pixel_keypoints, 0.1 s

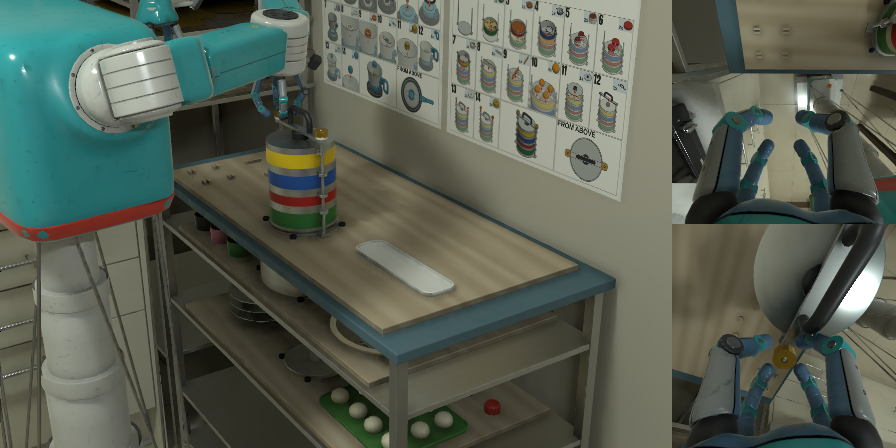R -109 -223 1874, 2 92 39, -98 10 -18, 38, tips 0 -26 123, 26 0 123, 0 25 123, -25 0 123. L -359 -337 1960, 2 92 40, 97 7 -22, 38, tips 0 26 123, 26 0 123, 0 -26 123, -25 0 123. Base. Camera 750, -2 -92 -39

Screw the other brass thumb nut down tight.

R441239500459328500427331499t500501500i500500500m500501500r500500500 L320166500t500499500i499500500m500500500r500500500 B500500500
